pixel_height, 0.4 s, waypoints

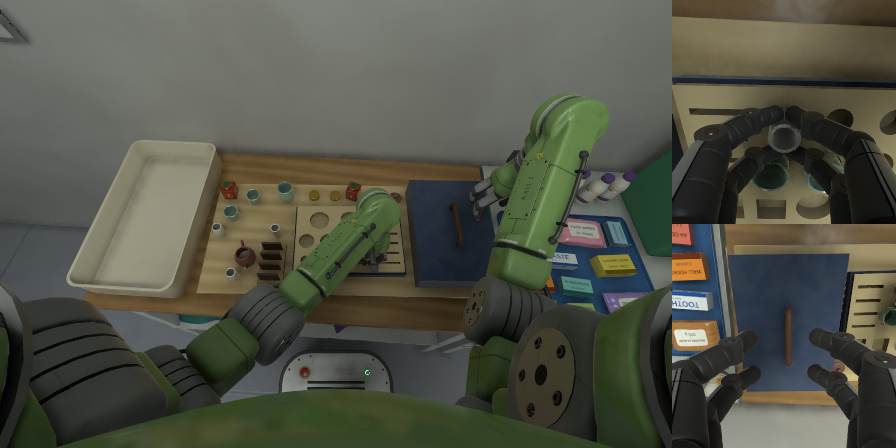R 350 590 350, 0 100 0, -100 0 0, 43, tips 18 -30 147, 18 30 147, -18 30 147, -18 -30 147. L 86 796 319, 0 100 0, -100 0 0, 0, tips 19 8 145, 18 -8 146, -18 -7 145, -18 8 145. Base. Head 0 62. Camera 869, 0 88 47, 100 0 0

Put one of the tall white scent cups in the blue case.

R491208279500500500501t500500500i500501500m500501500r500500500 L366255076500500500507t500503500i500496500m500496500r500503500 B500500500 E501500
